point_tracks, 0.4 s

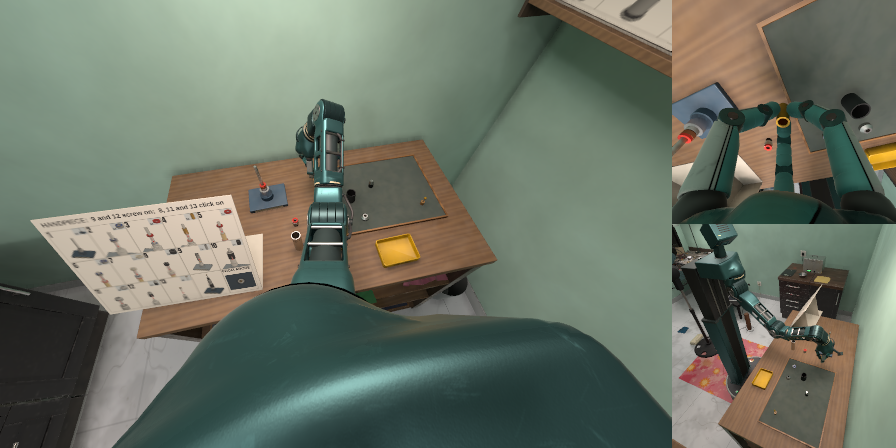R -74 -183 771, -1 52 86, 78 54 -32, 11, tips 0 -14 152, 11 6 152, -12 7 153. Base. Camera 1493, 0 -52 -86
0: (310.3, 140.9, 0.668)
1: (310.1, 167.9, 0.776)
2: (316.7, 172.0, 0.766)
3: (0.000, -0.014, 0.152)
4: (0.011, 0.006, 0.152)
5: (-0.012, 0.007, 0.153)
base: (0.000, 0.000, 0.000)

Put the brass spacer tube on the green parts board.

0: (329.1, 152.3, 0.721)
1: (327.6, 176.6, 0.827)
2: (331.8, 179.2, 0.820)
3: (0.000, -0.002, 0.148)
4: (-0.001, -0.001, 0.145)
5: (0.002, -0.004, 0.144)
